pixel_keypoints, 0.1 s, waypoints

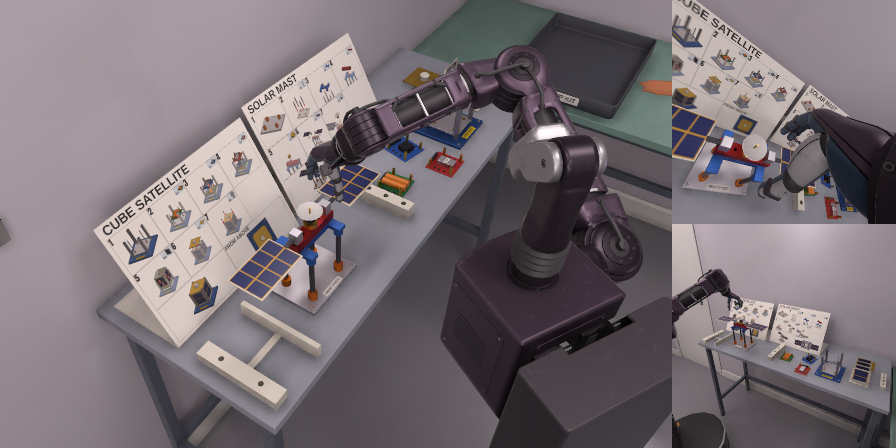R -19 -74 1185, 0 70 71, -59 -58 56, 68, tips 12 -1 104, 20 80 105, 6 79 105, -8 33 55, -18 33 50. Base. Camera 1099, 0 -70 -71

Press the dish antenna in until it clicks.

done
